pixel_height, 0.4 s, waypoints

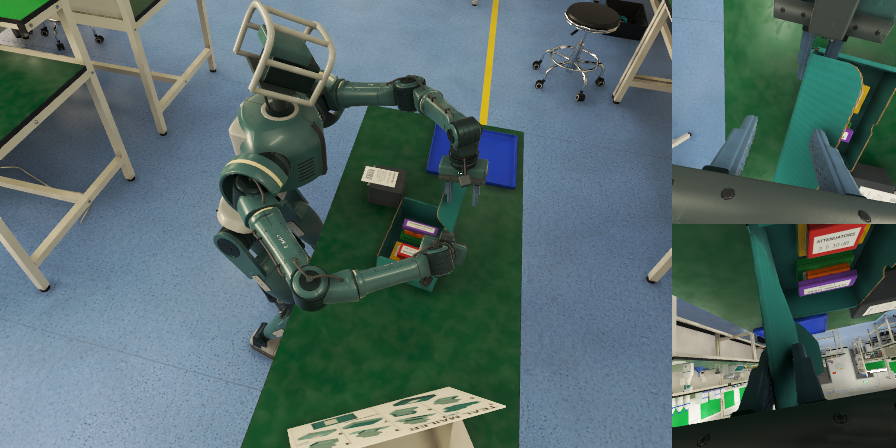R 327 1019 830, 31 57 76, -93 3 36, 18. L 352 903 875, 19 98 -7, -91 20 35, 53. Base. Camera 1215, 2 76 65, 100 -3 0

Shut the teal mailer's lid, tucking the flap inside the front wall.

R442245199500500500517 L462198313500500499500
